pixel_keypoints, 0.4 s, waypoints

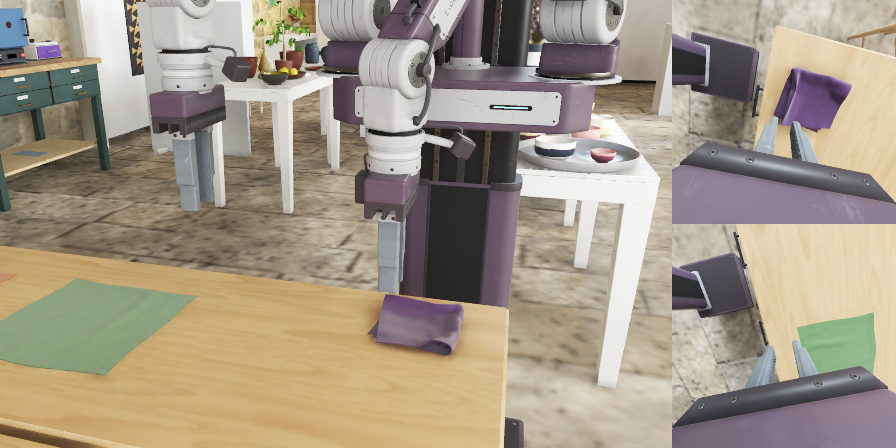R -187 -37 814, 0 94 34, -27 33 -90, 30. L 70 68 773, 1 94 35, -28 33 -90, 23. Camera 376, -1 -94 -34

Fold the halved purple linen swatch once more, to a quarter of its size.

R354325500 L555474512549616511556594511
